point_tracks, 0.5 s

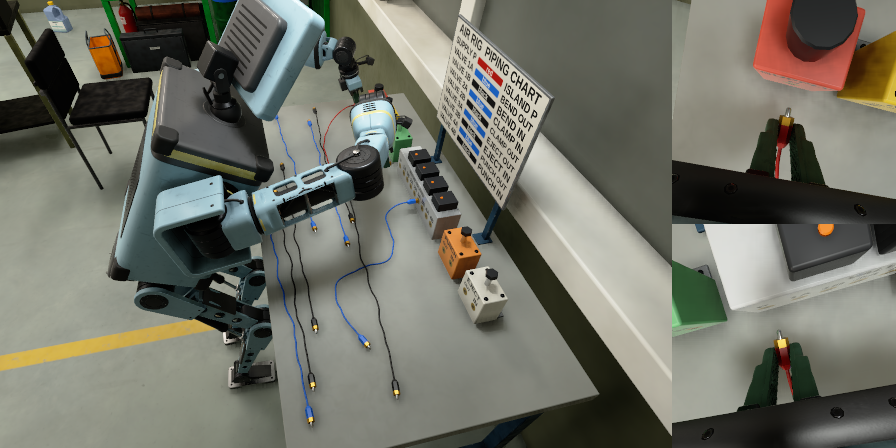R 154 -196 1251, 25 62 74, 17 72 -67, 14. L 80 -452 1493, 25 61 76, 24 72 -65, 14. Base. Camera 861, 0 -67 -74
0: (377.8, 130.0, 1.162)
1: (383.0, 157.2, 1.262)
2: (385.7, 163.9, 1.240)
10: (349.3, 73.6, 1.402)
11: (357.6, 104.5, 1.482)
12: (355.1, 99.8, 1.504)
base: (0.000, 0.000, 0.000)

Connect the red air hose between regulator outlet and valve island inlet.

0: (382.5, 133.2, 1.184)
1: (387.7, 160.5, 1.280)
2: (389.7, 164.5, 1.267)
10: (353.3, 76.8, 1.418)
11: (360.8, 106.3, 1.502)
12: (359.4, 103.5, 1.515)
